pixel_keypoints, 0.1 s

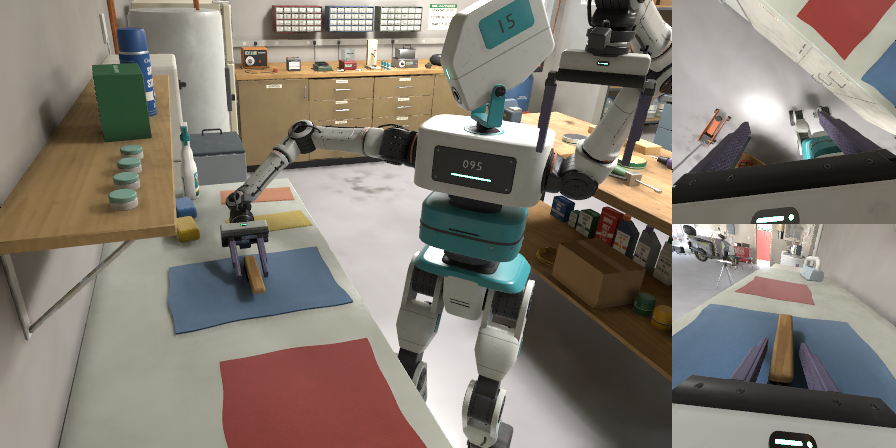R -219 129 1330, 26 72 -64, -96 11 -27, 58. L 435 -129 895, -2 90 43, -88 -22 41, 128. Camera 723, 2 -90 -43

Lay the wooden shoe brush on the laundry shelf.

R409521500420571494412572506 L760286500
